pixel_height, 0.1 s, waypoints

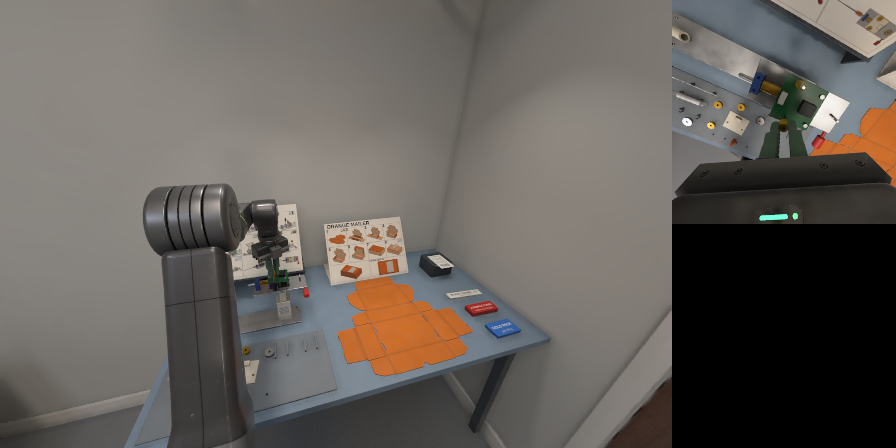R -217 466 649, 0 100 0, 71 0 70, 12. Camera 707, 0 40 92, 100 0 0

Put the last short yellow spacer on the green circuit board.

R273274227499499499488
